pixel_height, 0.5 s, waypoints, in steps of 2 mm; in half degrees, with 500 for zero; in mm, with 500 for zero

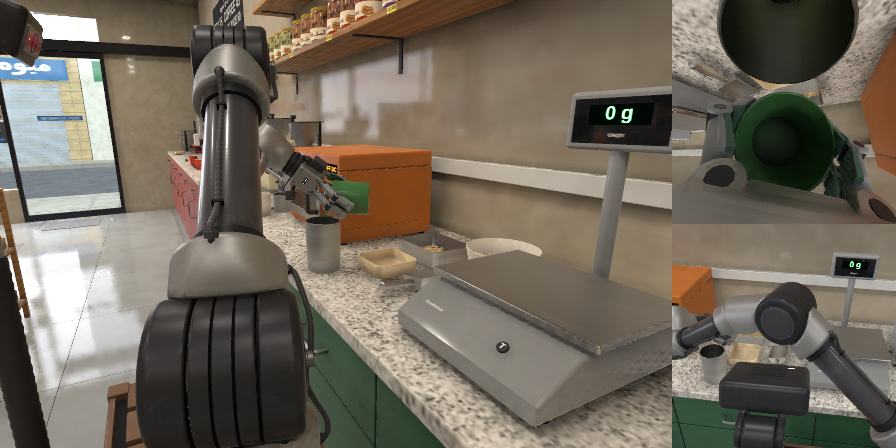R 25 195 998, 81 59 5, 14 -26 96, 81. Camera 1255, 0 25 97, 100 1 0

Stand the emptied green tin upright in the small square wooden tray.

R360202527512517555492
